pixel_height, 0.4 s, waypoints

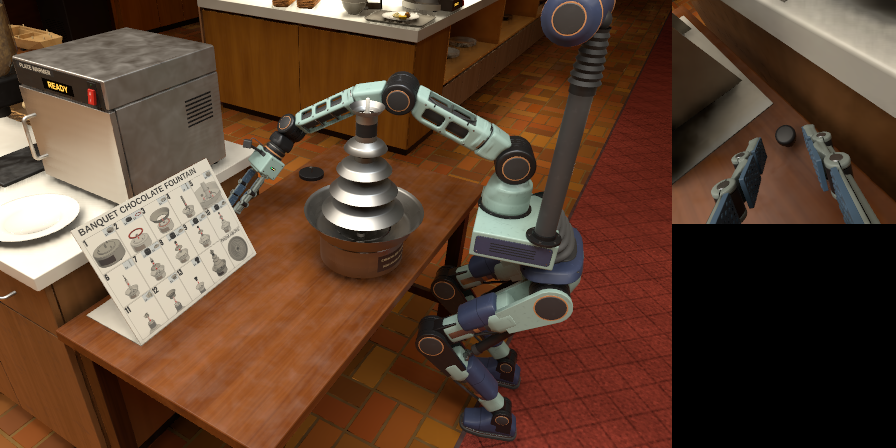R -291 848 1419, -60 72 -35, -50 0 87, 44. Base. Camera 923, 1 54 84, 100 -1 0

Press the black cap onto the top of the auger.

R226218028500500500495 B500500500
